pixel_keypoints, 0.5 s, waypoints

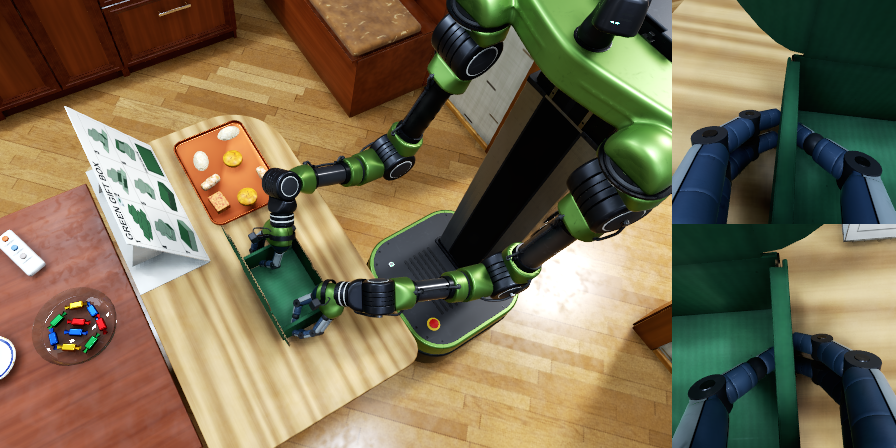R -197 96 1391, -46 62 64, -53 -77 36, 4, tips 0 -9 142, 12 13 146, -12 13 145. L -95 255 1303, -69 64 33, -54 -76 35, 5, tips 0 11 143, 12 -10 145, -12 -11 146. Base. Camera 1319, 7 -46 -88

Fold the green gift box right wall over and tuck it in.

R443511502430564499421542505t500486502i500511501m500513501 L494608507455639507466664500t500514501i500486501m500487500 B500500500
